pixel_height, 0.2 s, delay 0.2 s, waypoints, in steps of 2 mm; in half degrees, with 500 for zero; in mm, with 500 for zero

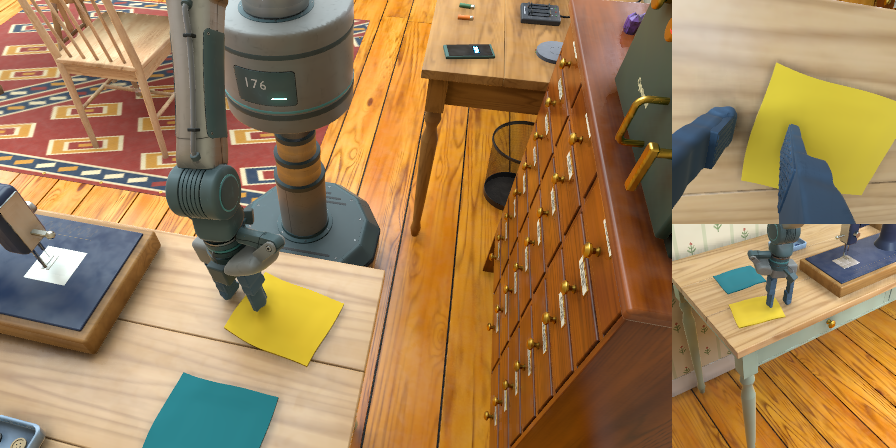R -152 693 435, 14 99 -6, 89 -15 -44, 46. Camera 1476, -2 76 66, 100 2 0

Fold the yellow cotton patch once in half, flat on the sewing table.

R256301387
